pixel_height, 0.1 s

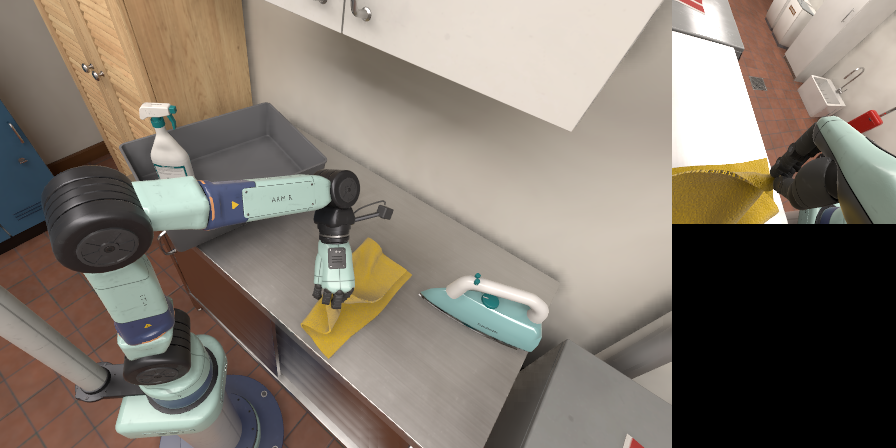R 62 672 372, 0 100 -3, 10 -3 -99, 0, tips 11 39 124, 21 49 125, 5 53 127, -13 47 122, -28 49 109. Camera 807, 6 76 65, 100 -8 0

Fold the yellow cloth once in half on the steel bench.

R337278161500493500500t507529486i498484493m500489494r500500500l500501500
